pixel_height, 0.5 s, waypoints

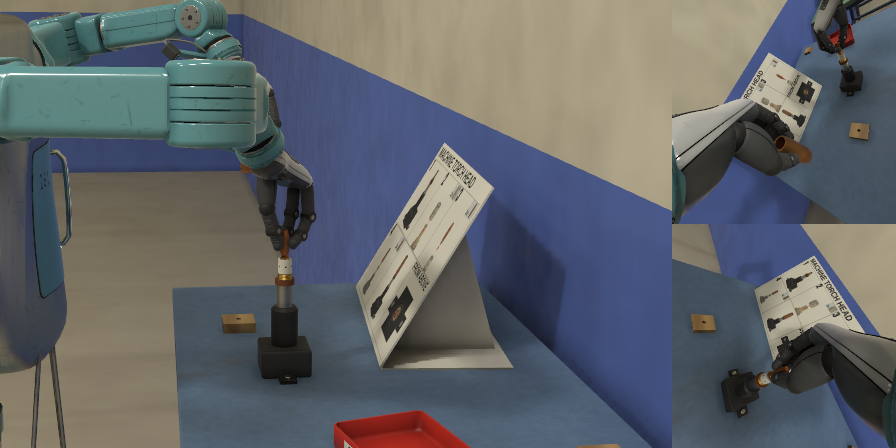R -66 354 1501, -1 100 0, 68 1 73, 3, tips 15 38 124, 24 54 125, 7 57 124. L -138 265 1831, 0 100 1, -87 0 49, 18, tips 15 -30 124, 24 -63 125, 6 -63 124. Base. Camera 545, 0 22 98, 100 -2 0

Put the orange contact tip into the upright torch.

R284239190500624500497t500509497i499497499m500495498 L249139279500500500485t503475491i498514495m500512495 B500500500
